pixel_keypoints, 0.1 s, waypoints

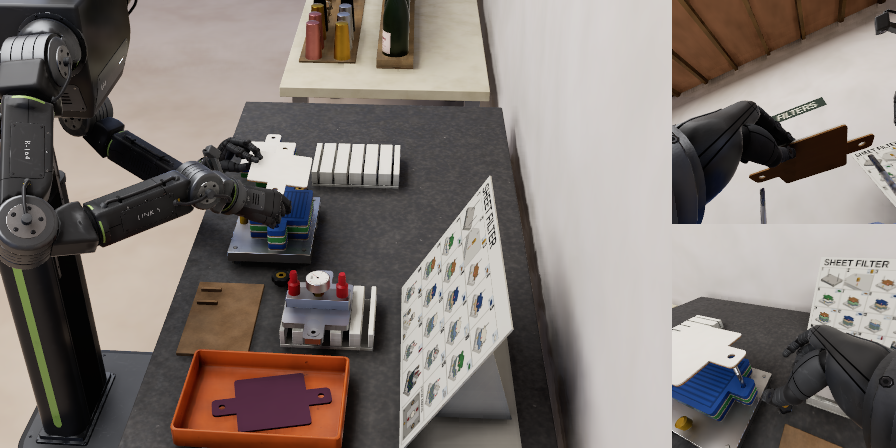R -125 -26 1676, 6 28 96, 100 4 -8, 35, tips 13 7 104, 13 72 105, 5 37 63, -8 34 55, -18 33 50. L -165 -131 1829, 92 21 -34, -5 91 41, 0, tips 12 -32 105, 20 -42 105, 5 -44 105, -8 -36 48, -17 -33 45. Base. Camera 1882, -1 -83 -56

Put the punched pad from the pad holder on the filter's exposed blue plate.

R424447500418476500449479500t500499500i500501500m500500500r500500500l500500500 L369390502419413502419400502t503483493i499505498m500506497r500500500l500500500 B500500500
